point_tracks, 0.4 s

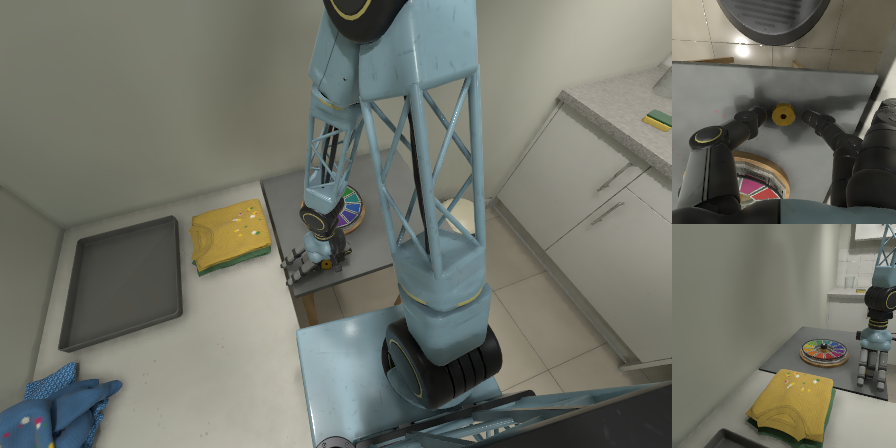R -30 121 884, 1 56 83, -94 28 -18, 47, tips 0 -36 176, 30 123 159, 0 34 178, -30 125 157. Camera 825, 0 -56 -83
0: (323.9, 242.2, 0.784)
1: (335.4, 258.5, 0.890)
2: (315.2, 265.1, 0.878)
3: (0.000, -0.036, 0.176)
4: (0.030, 0.123, 0.159)
5: (0.000, 0.034, 0.178)
6: (-0.030, 0.125, 0.157)

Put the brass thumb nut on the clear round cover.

0: (324.0, 242.7, 0.786)
1: (335.1, 259.0, 0.891)
2: (315.7, 265.3, 0.879)
3: (0.000, -0.034, 0.176)
4: (0.030, 0.125, 0.157)
5: (0.000, 0.032, 0.178)
